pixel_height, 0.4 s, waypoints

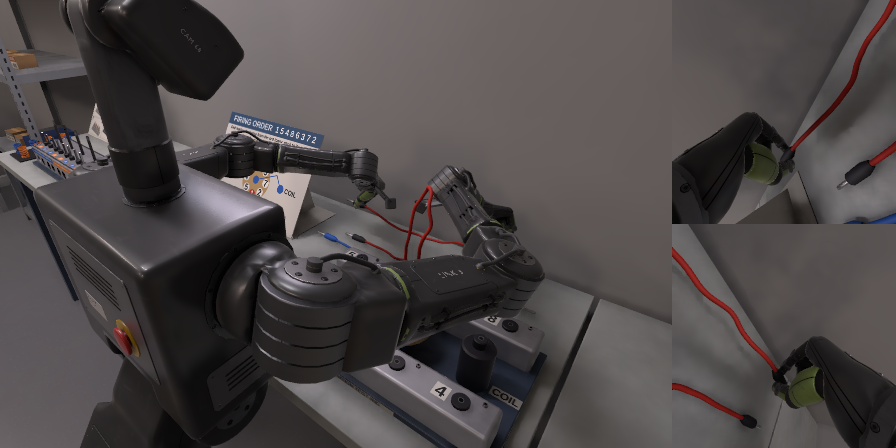R 362 518 752, 40 82 -40, 68 2 73, 3, tips 17 35 124, 18 61 125, 7 45 62, -11 43 56, -22 42 51. L 60 519 1006, -39 83 40, -69 2 -72, 3, tips 15 -34 124, 16 -60 125, 7 -45 62, -10 -43 56, -22 -42 51. Base. Camera 602, -1 50 86, 100 2 0

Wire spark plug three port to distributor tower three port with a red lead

R503229121508494517497t503524490i502476490m500500500r500500500l501499500 L354197117492495484497t506466483i507532483m500500500r500500500l500500500 B500500500
